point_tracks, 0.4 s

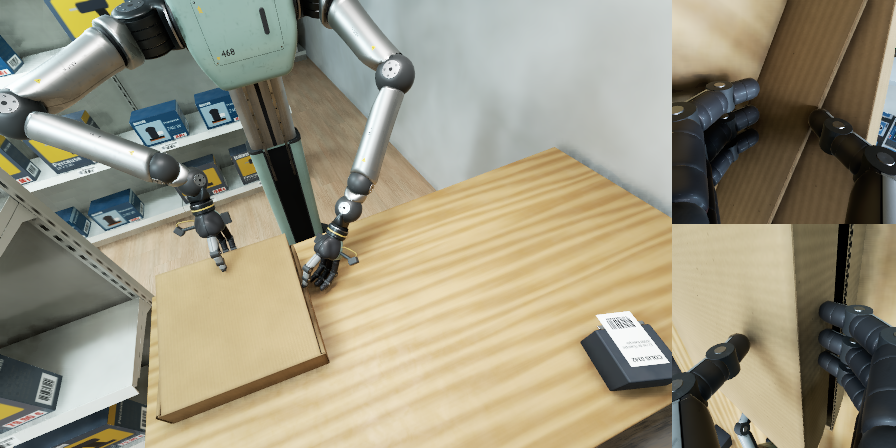R -318 103 856, 25 92 31, -19 -27 94, 55, tips 0 -37 145, 23 35 147, 0 35 146, -23 36 147. L -67 165 861, -44 89 14, -52 -12 -85, 39, tips 0 29 145, 23 -28 147, 0 -28 147, -23 -28 146. Base. Camera 805, -12 -66 -74
0: (207.6, 220.6, 0.818)
1: (221.5, 264.4, 0.820)
2: (225.7, 254.3, 0.891)
3: (0.000, -0.037, 0.145)
4: (0.023, 0.035, 0.147)
5: (0.000, 0.035, 0.146)
6: (-0.023, 0.036, 0.147)
10: (329.7, 243.8, 0.845)
11: (305.3, 280.9, 0.836)
12: (317.5, 280.1, 0.887)
13: (0.000, 0.029, 0.145)
14: (0.023, -0.028, 0.147)
15: (0.000, -0.028, 0.147)
16: (-0.023, -0.028, 0.146)
base: (0.000, 0.000, 0.000)

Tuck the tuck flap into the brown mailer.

0: (209.6, 223.7, 0.824)
1: (223.3, 267.2, 0.826)
2: (227.5, 257.3, 0.895)
3: (0.000, -0.038, 0.145)
4: (0.023, 0.034, 0.147)
5: (0.000, 0.033, 0.147)
6: (-0.023, 0.032, 0.147)
10: (329.3, 244.5, 0.849)
11: (306.8, 281.2, 0.849)
12: (316.0, 280.4, 0.887)
13: (0.000, 0.022, 0.144)
14: (0.023, -0.028, 0.146)
15: (0.000, -0.027, 0.146)
